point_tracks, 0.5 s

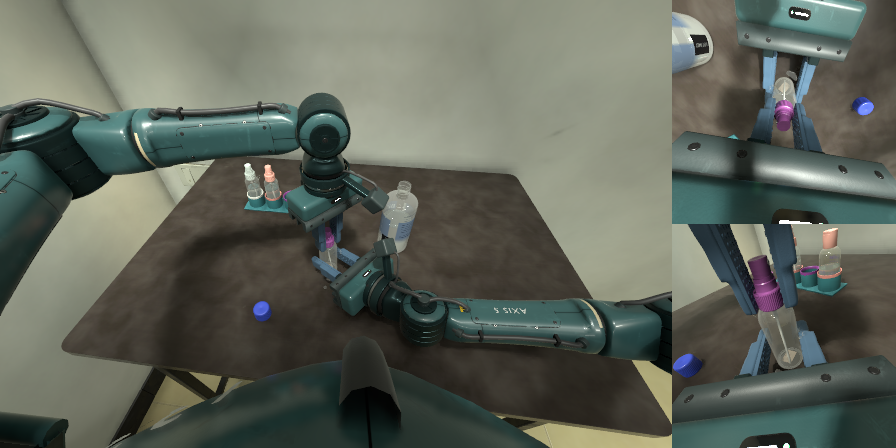R -19 64 512, -69 -34 64, 71 -50 50, 33. L -14 27 468, 1 70 71, -77 46 -45, 22. Base. Head 5 45. Camera 442, 0 -71 -71
0: (373.4, 286.3, 0.435)
1: (315.2, 263.6, 0.499)
2: (335.1, 248.4, 0.525)
10: (324.5, 183.9, 0.382)
11: (317.6, 244.3, 0.458)
12: (336.2, 232.6, 0.477)
base: (0.000, 0.000, 0.000)
head: (0.088, 0.786)

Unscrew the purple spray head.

0: (373.7, 286.4, 0.435)
1: (321.7, 258.7, 0.507)
2: (329.3, 252.9, 0.517)
10: (324.2, 184.7, 0.384)
11: (326.8, 243.5, 0.461)
12: (326.1, 234.9, 0.476)
